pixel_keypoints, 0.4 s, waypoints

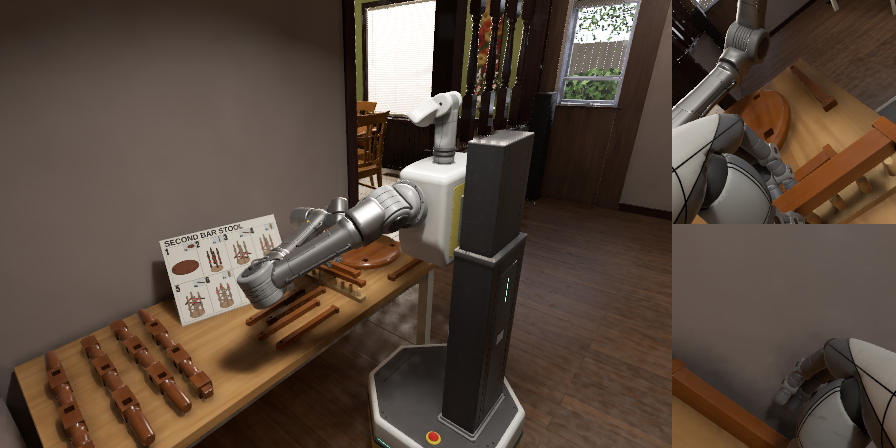R -114 32 1889, -20 78 59, -69 -54 48, 46, tips 14 20 134, 25 82 135, 6 82 135, -11 83 131. L -11 143 1439, 5 92 39, -69 31 -65, 14, tips 16 -33 134, 25 -63 135, 7 -63 135, -11 -63 131. Base. Camera 1411, -4 -92 -39

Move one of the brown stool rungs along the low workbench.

R478490511478525511470513511t500501500i500500500m500500500r500500500 L494512500494558503498554496t503471489i497516494m500509496r499505498 B500500500
